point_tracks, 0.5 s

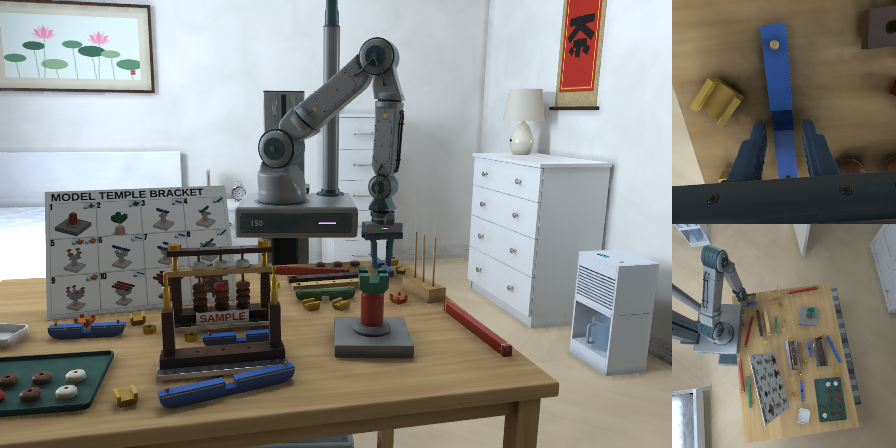R 132 112 1615, -1 98 19, -97 3 -23, 32. Base. Camera 1217, 1 -98 -20
0: (381.4, 221.1, 1.591)
1: (388.7, 261.1, 1.620)
2: (371.7, 262.0, 1.609)
base: (0.000, 0.000, 0.000)

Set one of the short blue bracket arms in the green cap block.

0: (381.4, 221.2, 1.591)
1: (386.3, 261.3, 1.619)
2: (374.3, 261.9, 1.610)
